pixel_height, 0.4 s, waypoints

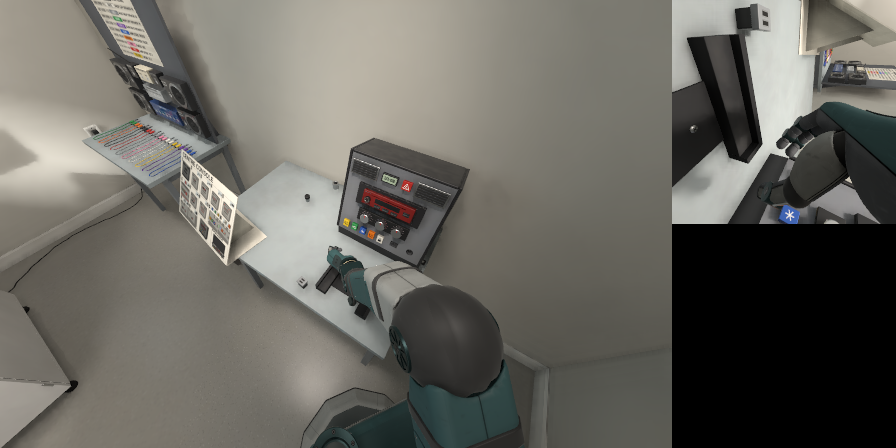R 36 702 417, 39 70 60, -86 4 51, 47, tips 15 16 125, 21 77 126, 4 78 125. Base. Head 70 51. Camera 786, 0 78 63, 100 0 0

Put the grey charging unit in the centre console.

R302273088452515526499t500500500i500500500m500501500 B500500500
